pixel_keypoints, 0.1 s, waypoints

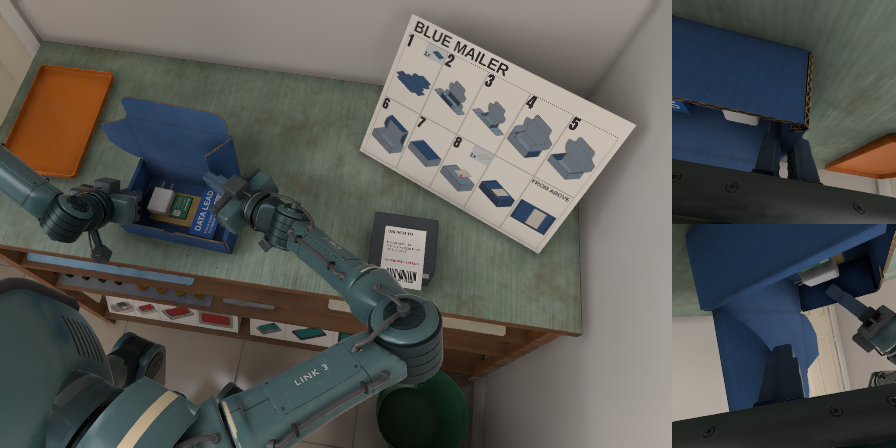R -226 -80 971, -73 -41 55, -63 71 -31, 0. L -400 -58 1044, 13 -24 96, -98 -20 8, 9. Base. Camera 984, 1 -40 -92

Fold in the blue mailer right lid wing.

R416476498379431498371441498 L264473503293454502303457503 B500500500
